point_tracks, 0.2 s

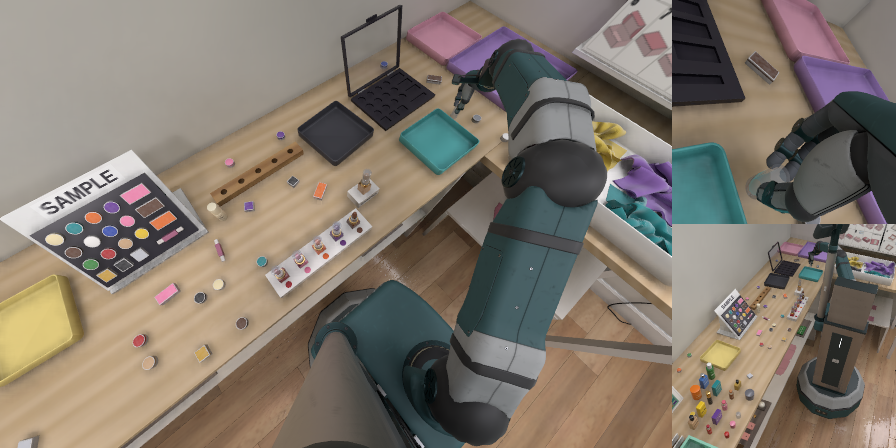R 382 -367 735, -1 39 92, 27 -89 38, 13, tips 16 32 124, 22 61 125, 4 60 125. Base. Head 52 69. Camera 606, 0 -36 -93
0: (480.2, 66.3, 0.625)
1: (457.6, 108.7, 0.729)
2: (458.3, 101.3, 0.741)
3: (0.016, 0.032, 0.124)
4: (0.022, 0.061, 0.125)
5: (0.004, 0.060, 0.125)
base: (0.000, 0.000, 0.000)
head: (0.900, 1.200)

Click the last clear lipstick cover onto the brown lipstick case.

0: (484.8, 59.5, 0.607)
1: (461.1, 102.5, 0.714)
2: (461.5, 97.9, 0.721)
3: (0.018, 0.055, 0.116)
4: (0.021, 0.046, 0.119)
5: (0.004, 0.052, 0.122)
